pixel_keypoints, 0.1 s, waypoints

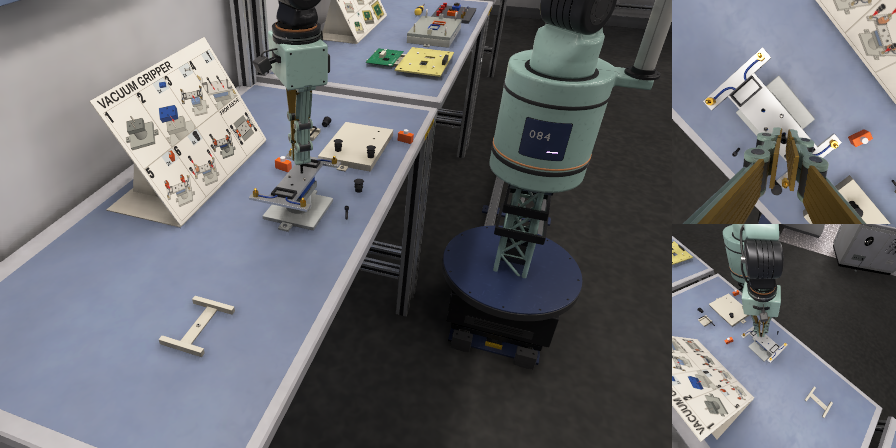R -75 -153 1136, -1 80 59, -37 -56 74, 8. Base. Camera 682, 0 -81 -59

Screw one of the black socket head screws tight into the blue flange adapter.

R462320506466402508463396503
